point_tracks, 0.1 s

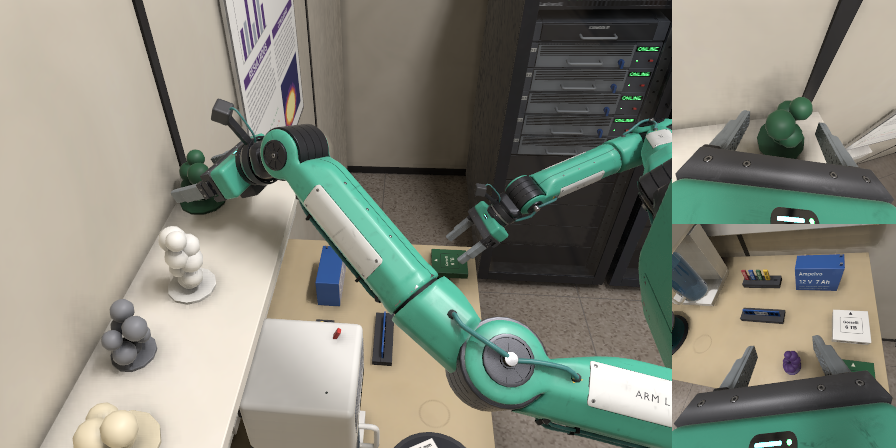R 307 59 1360, -70 62 36, -16 -63 76, 77. L -216 -74 857, -77 11 63, 45 -59 67, 91. Camera 1158, -5 -76 -65
0: (494.5, 216.7, 1.316)
1: (462.9, 259.2, 1.323)
2: (450.2, 234.0, 1.397)
10: (250.3, 162.8, 0.782)
11: (220.4, 158.7, 0.894)
12: (177.2, 196.1, 0.820)

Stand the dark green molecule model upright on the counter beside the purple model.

0: (494.6, 216.7, 1.317)
1: (463.1, 259.2, 1.324)
2: (450.3, 234.0, 1.397)
10: (250.5, 162.5, 0.783)
11: (213.4, 164.7, 0.881)
12: (185.8, 188.5, 0.834)
